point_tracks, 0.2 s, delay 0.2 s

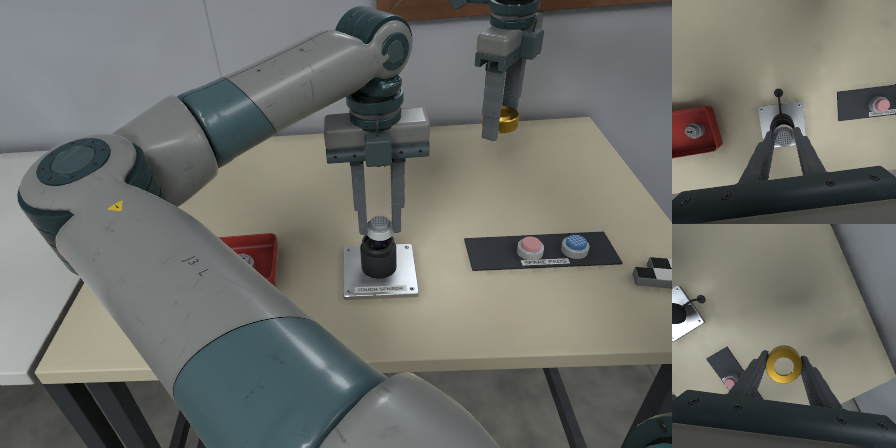R 274 -168 878, 8 78 62, 63 -52 57, 57. L 63 -2 752, 8 78 62, 100 -7 -5, 36. Camera 563, -8 -78 -62
0: (507.2, 52.3, 0.803)
1: (487.8, 132.4, 0.856)
2: (508.8, 113.4, 0.900)
10: (375.7, 149.0, 0.678)
11: (398.2, 220.2, 0.751)
12: (359.2, 222.9, 0.753)

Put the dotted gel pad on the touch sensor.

0: (507.5, 52.2, 0.804)
1: (489.5, 131.1, 0.859)
2: (507.7, 114.5, 0.897)
10: (373.6, 156.7, 0.684)
11: (392.2, 226.9, 0.758)
12: (360.4, 228.9, 0.760)
